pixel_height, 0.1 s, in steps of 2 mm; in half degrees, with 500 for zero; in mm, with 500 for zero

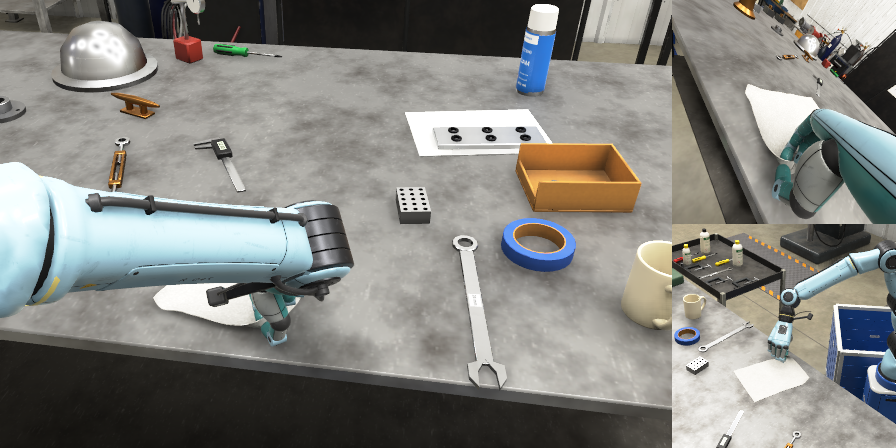R -94 603 612, -1 100 3, -39 -4 92, 0, tips 20 41 128, 22 63 129, 7 52 88, -12 48 79, -25 47 71. Camera 1500, 0 58 82, 100 0 0

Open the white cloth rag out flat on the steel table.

R267327448500500500500t500504500i500498501m500500500r500500500l500500500
